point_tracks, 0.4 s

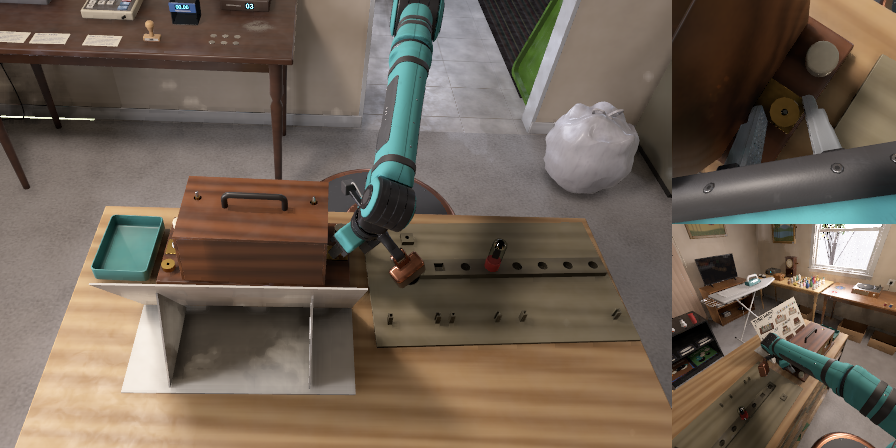R 12 49 1212, -37 38 85, 70 -49 52, 37. Camera 954, 5 -69 -72
0: (363.8, 225.0, 1.110)
1: (331.5, 252.8, 1.197)
2: (349.8, 239.2, 1.227)

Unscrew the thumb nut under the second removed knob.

0: (371.2, 208.5, 1.143)
1: (342.6, 252.1, 1.199)
2: (340.3, 237.2, 1.229)
